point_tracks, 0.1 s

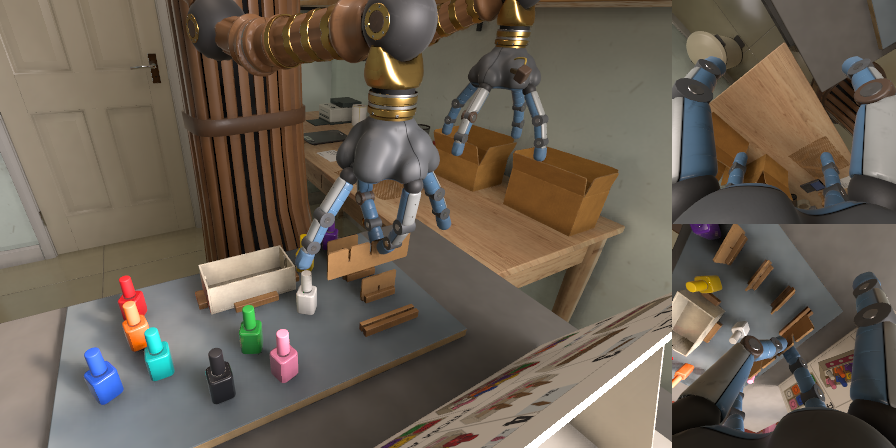R 65 24 553, -2 88 48, 47 44 -77, 0, tips 0 -7 178, 122 0 175, 0 9 178, -122 0 175. L 329 -181 807, -3 88 48, -79 28 -55, 195, tips 0 110 179, 110 0 179, 0 -110 179, -110 0 179. Camera 445, 2 -87 -49
0: (386.4, 161.1, 0.495)
1: (375.6, 236.0, 0.561)
2: (383.2, 242.3, 0.545)
3: (0.000, -0.007, 0.178)
4: (0.122, 0.000, 0.175)
5: (0.000, 0.009, 0.178)
6: (-0.122, 0.000, 0.175)
10: (502.1, 79.0, 0.749)
11: (457.9, 146.7, 0.748)
12: (515.3, 131.2, 0.866)
13: (0.000, 0.110, 0.179)
14: (0.110, 0.000, 0.179)
15: (0.000, -0.110, 0.179)
16: (-0.110, 0.000, 0.179)

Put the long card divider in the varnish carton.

0: (378.7, 160.3, 0.498)
1: (368.6, 234.8, 0.563)
2: (375.9, 241.2, 0.548)
3: (0.000, 0.006, 0.170)
4: (0.121, 0.000, 0.175)
5: (0.000, -0.012, 0.164)
6: (-0.121, 0.000, 0.175)
10: (502.3, 79.2, 0.749)
11: (458.2, 146.9, 0.748)
12: (515.5, 131.3, 0.866)
